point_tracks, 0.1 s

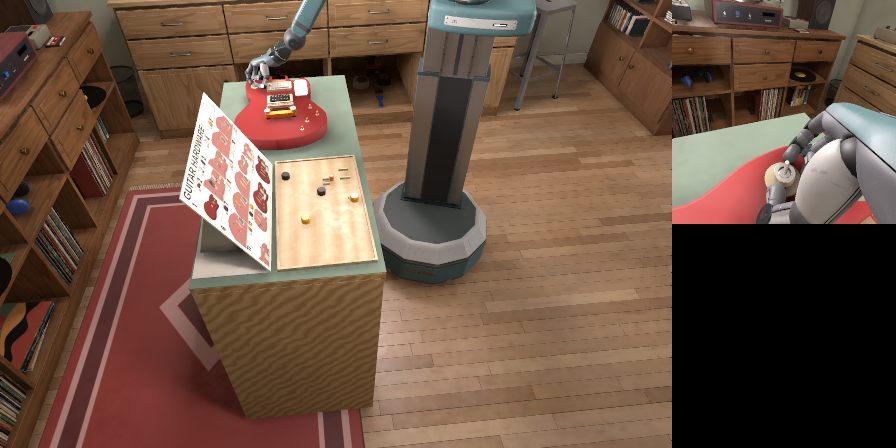R -302 -507 1644, -32 88 36, -75 -47 47, 16, tips 17 24 107, 17 67 109, 6 44 63. Base. Camera 1728, -2 -69 -72
0: (261.9, 53.0, 1.601)
1: (256.5, 87.5, 1.635)
2: (250.0, 84.3, 1.652)
3: (0.017, 0.024, 0.107)
4: (0.017, 0.067, 0.109)
5: (0.006, 0.044, 0.063)
base: (0.000, 0.000, 0.000)

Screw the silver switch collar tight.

0: (261.1, 52.8, 1.599)
1: (256.6, 87.4, 1.636)
2: (250.0, 84.4, 1.652)
3: (0.017, 0.026, 0.107)
